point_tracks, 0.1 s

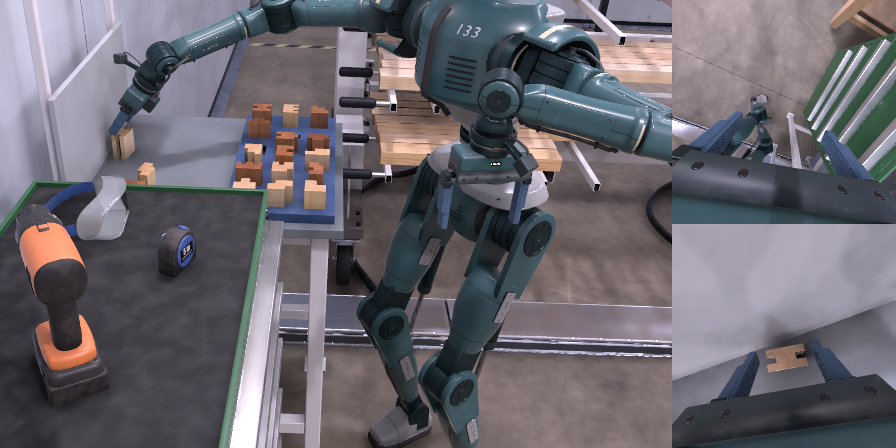R -520 -244 1789, -60 64 48, 14 -51 85, 72. L 228 -11 1178, -5 85 52, -98 6 -19, 110. Base. Camera 825, 4 -85 -52
0: (143.4, 85.7, 1.731)
1: (112.3, 129.5, 1.750)
2: (127.0, 114.6, 1.827)
10: (489.7, 147.7, 1.116)
11: (439.2, 218.6, 1.166)
12: (516.2, 213.5, 1.191)
base: (0.000, 0.000, 0.000)

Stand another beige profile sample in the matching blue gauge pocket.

0: (143.4, 89.8, 1.735)
1: (112.0, 133.1, 1.754)
2: (126.9, 118.1, 1.832)
10: (489.5, 147.7, 1.116)
11: (439.0, 218.6, 1.166)
12: (516.0, 213.5, 1.191)
